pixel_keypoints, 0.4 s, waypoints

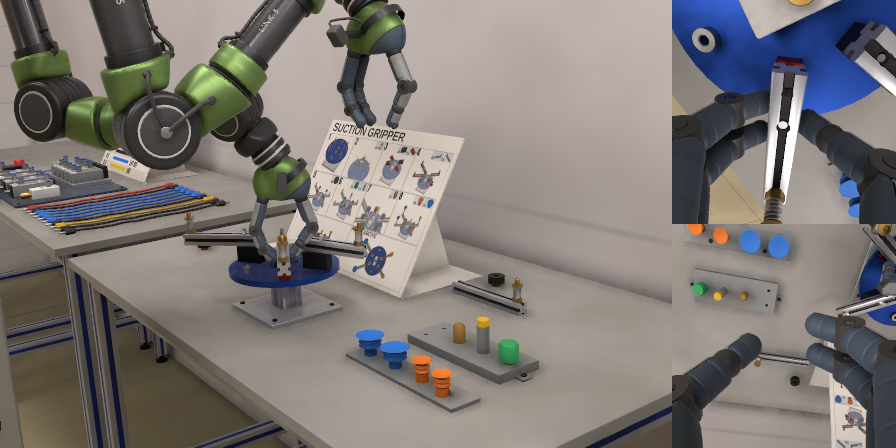R 59 -151 1160, 5 97 25, -76 -12 64, 30, tips 0 -24 146, 12 23 147, -12 23 147. L -84 44 1326, 1 98 21, 100 -3 8, 14, tips 0 16 144, 12 -15 146, -12 -16 146. Base. Camera 490, -5 -97 -25

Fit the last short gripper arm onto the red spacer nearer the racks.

R538207500556339499526337501t500500500i500500500m500500500 L446440502453549502441550503t500490497i500511496m500511496 B500500500
